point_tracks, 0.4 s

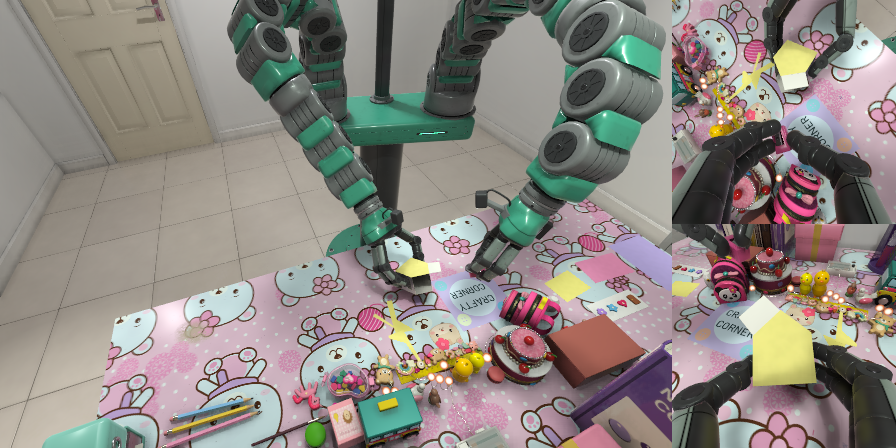R 157 101 678, 55 84 -2, -75 48 -46, 48, tips 0 -33 146, 12 32 147, -12 32 146. L 262 75 589, -33 72 61, 38 -49 78, 7, tips 0 11 145, 12 -11 146, -12 -15 147. Camera 604, -5 -73 -68
0: (378.0, 223.2, 0.681)
1: (419.1, 262.2, 0.694)
2: (398.5, 279.7, 0.663)
3: (0.000, -0.033, 0.146)
4: (0.012, 0.032, 0.147)
5: (-0.012, 0.032, 0.146)
10: (522.0, 216.3, 0.516)
11: (477.5, 259.7, 0.600)
12: (477.0, 268.4, 0.579)
13: (0.000, 0.011, 0.145)
14: (0.012, -0.011, 0.146)
15: (-0.012, -0.015, 0.147)

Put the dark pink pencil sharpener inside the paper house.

0: (372.6, 224.9, 0.687)
1: (416.5, 261.4, 0.689)
2: (401.6, 276.3, 0.663)
3: (0.000, -0.028, 0.145)
4: (0.012, 0.029, 0.146)
5: (-0.012, 0.028, 0.146)
10: (508.7, 216.7, 0.522)
11: (466.3, 260.0, 0.605)
12: (465.1, 266.3, 0.589)
13: (0.000, 0.006, 0.143)
14: (0.012, -0.010, 0.146)
15: (-0.012, -0.006, 0.144)
